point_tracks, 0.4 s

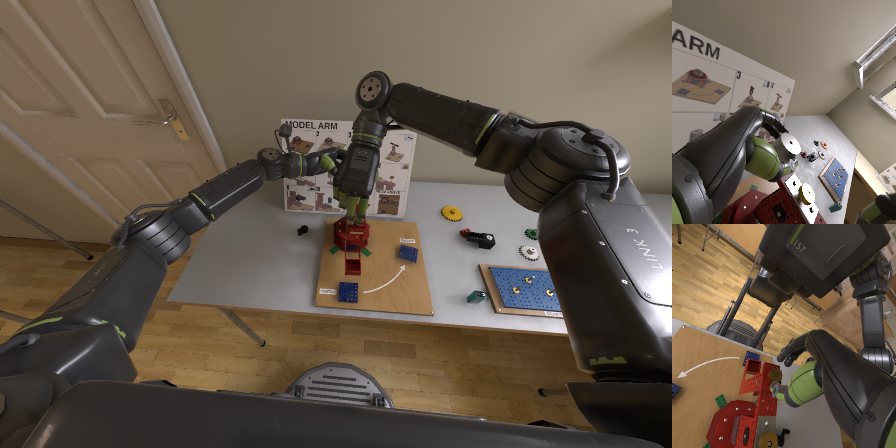R 50 -26 488, -3 66 75, -32 71 -63, 33, tips 16 22 124, 23 70 126, 6 70 125, -10 41 66, -22 39 59. L 54 -141 602, 88 47 -7, -42 70 -58, 32, tips 16 -24 124, 23 -71 125, 6 -70 125, -10 -43 56, -22 -42 51. Base. Head 5 50. Camera 1395, 0 -63 -77
0: (365.5, 163.7, 0.398)
1: (361.1, 203.0, 0.505)
2: (354.9, 219.3, 0.472)
3: (0.016, 0.022, 0.124)
4: (0.023, 0.070, 0.126)
5: (0.006, 0.070, 0.125)
6: (-0.010, 0.041, 0.066)
7: (-0.022, 0.039, 0.059)
10: (315.9, 150.6, 0.611)
11: (351.3, 176.1, 0.587)
12: (358.4, 165.2, 0.617)
13: (0.016, -0.024, 0.124)
14: (0.023, -0.071, 0.125)
15: (0.006, -0.070, 0.125)
16: (-0.010, -0.043, 0.056)
17: (-0.022, -0.042, 0.051)
base: (0.000, 0.000, 0.000)
head: (0.083, 0.880)

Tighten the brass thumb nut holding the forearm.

0: (363.8, 171.3, 0.411)
1: (359.8, 208.2, 0.517)
2: (353.8, 224.1, 0.485)
3: (0.015, 0.024, 0.124)
4: (0.024, 0.070, 0.125)
6: (-0.010, 0.041, 0.065)
7: (-0.021, 0.039, 0.059)
10: (316.0, 150.6, 0.611)
11: (352.5, 174.4, 0.592)
12: (357.5, 166.7, 0.613)
13: (0.016, -0.042, 0.120)
14: (0.023, -0.060, 0.123)
15: (0.007, -0.061, 0.123)
17: (-0.021, -0.041, 0.052)
head: (0.081, 0.880)
